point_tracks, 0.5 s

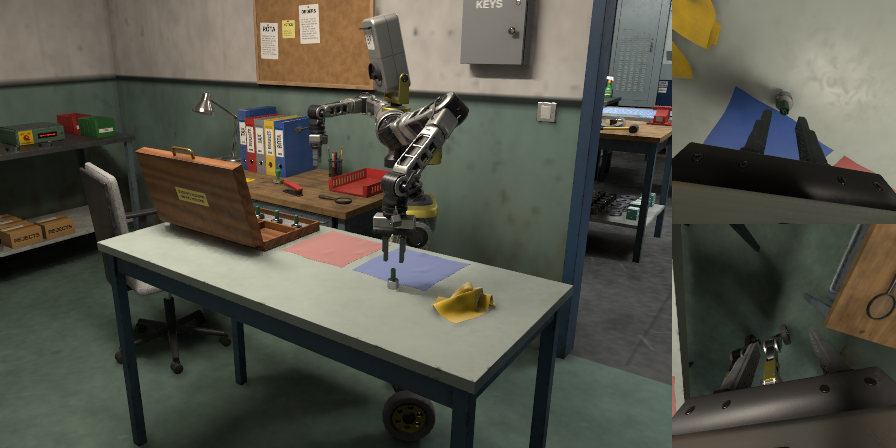R -79 -267 2518, 1 95 30, 15 -30 94, 68. L 161 93 1643, 1 95 30, -96 -7 26, 33. Base. Camera 680, -1 -95 -30
0: (316.0, 132.6, 2.482)
1: (314.6, 162.7, 2.476)
2: (318.2, 158.6, 2.559)
10: (393.6, 215.1, 1.606)
11: (383.4, 255.4, 1.650)
12: (402.2, 257.1, 1.636)
base: (0.000, 0.000, 0.000)

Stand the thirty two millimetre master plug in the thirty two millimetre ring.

10: (392.2, 227.2, 1.617)
11: (382.1, 267.6, 1.656)
12: (401.1, 268.1, 1.650)
